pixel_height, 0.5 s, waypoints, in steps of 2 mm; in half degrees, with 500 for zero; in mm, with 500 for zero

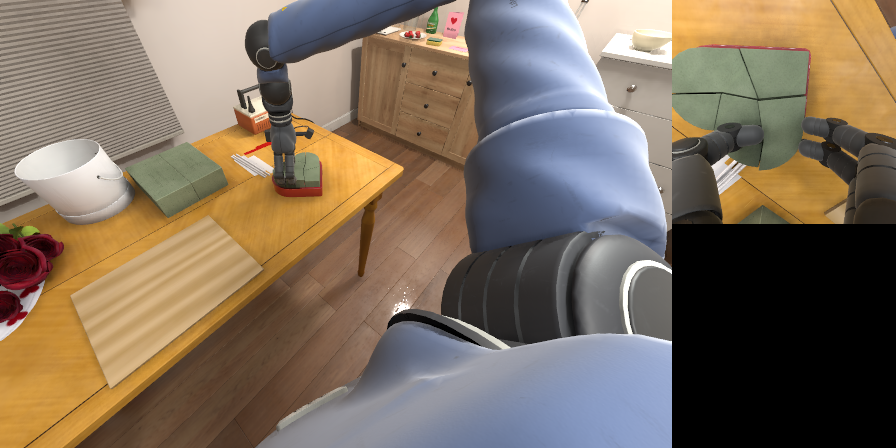R -147 519 661, 0 100 -2, 1 -2 -100, 42, tips 0 -35 159, 15 29 161, -15 29 161. Camera 1344, 0 75 66, 100 0 0

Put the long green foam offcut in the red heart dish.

R289174413500500500508t500495506i500504500m500504500
